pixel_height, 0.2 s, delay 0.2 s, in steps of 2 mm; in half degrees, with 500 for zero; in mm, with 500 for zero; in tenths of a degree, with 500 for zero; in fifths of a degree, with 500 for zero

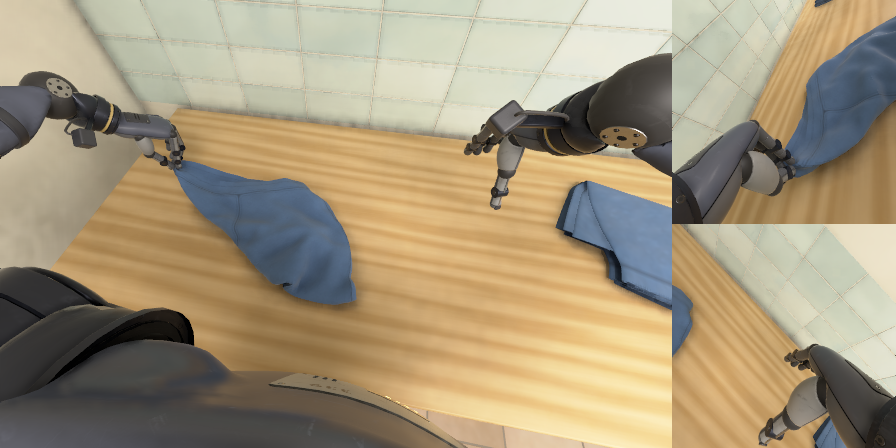R 244 336 315, 0 100 0, -5 0 100, 96, tips 15 -12 123, 21 106 124, 4 106 125, -13 107 122, -28 104 102. L -379 465 471, 0 100 0, -84 0 -54, 0, tips 17 -37 123, 22 -50 126, 5 -46 125, -12 -47 122, -28 -49 109. Base. Head 17 57. Camera 1369, 0 84 54, 100 0 0

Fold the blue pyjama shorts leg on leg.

R477172516500498500496t500509501i500491501m500491500r500491500l500493504 L174161452t504465482i496523489m500510494l500500500 E500500
